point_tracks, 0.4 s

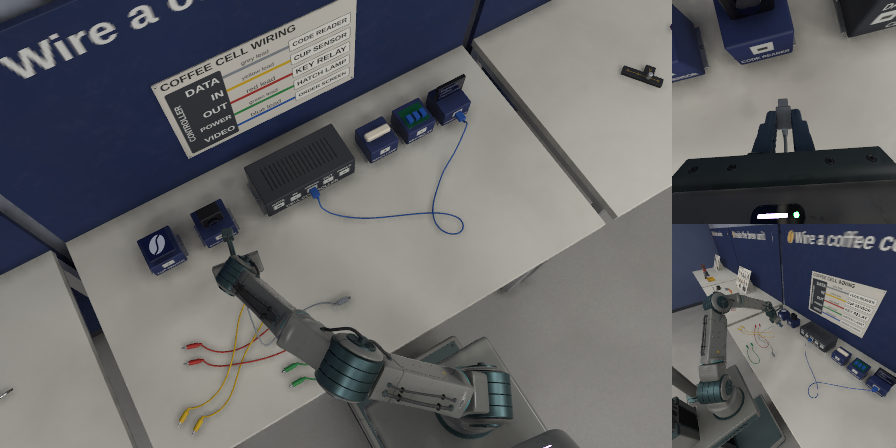R -241 100 1433, -14 -5 99, 93 -34 12, 17. Base. Camera 1441, -1 -36 -93
0: (237.1, 268.9, 1.315)
1: (231.3, 265.5, 1.431)
2: (245.4, 260.3, 1.435)
base: (0.000, 0.000, 0.000)

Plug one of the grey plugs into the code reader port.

0: (230.9, 258.1, 1.345)
1: (224.3, 257.3, 1.459)
2: (234.5, 252.0, 1.464)
